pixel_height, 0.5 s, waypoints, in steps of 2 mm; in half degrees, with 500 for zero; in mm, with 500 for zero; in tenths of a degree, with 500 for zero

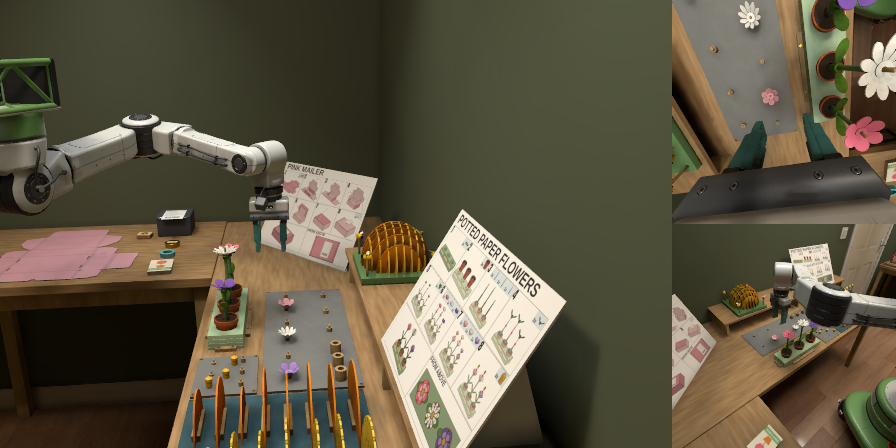R -169 485 1424, -1 100 -1, -100 -1 -9, 51. Base. Camera 1445, 0 29 96, 100 1 0

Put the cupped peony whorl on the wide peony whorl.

R284285427501502499500 B500500500
